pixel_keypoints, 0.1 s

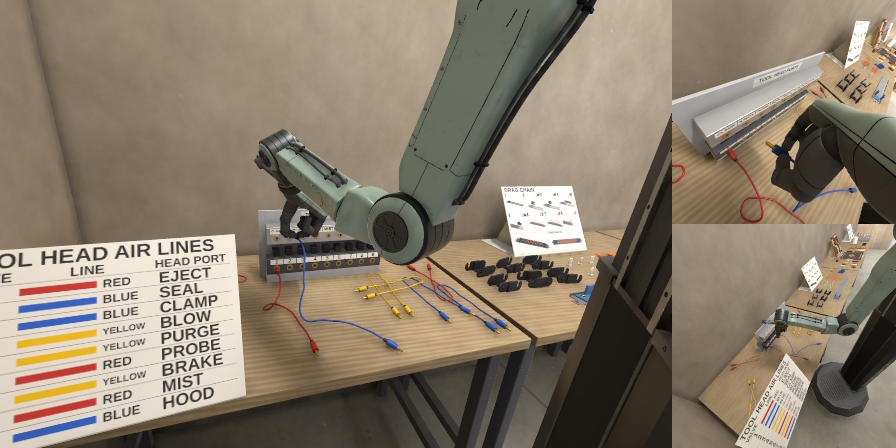R -107 40 812, -30 89 34, 75 0 66, 0, tips 23 41 129, 24 68 131, 8 54 76, -14 52 67. Base. Camera 491, 6 -94 -32

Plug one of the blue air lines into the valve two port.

R471460500457521503462521496t500502499i500497498m500500502r500499502 B500500500
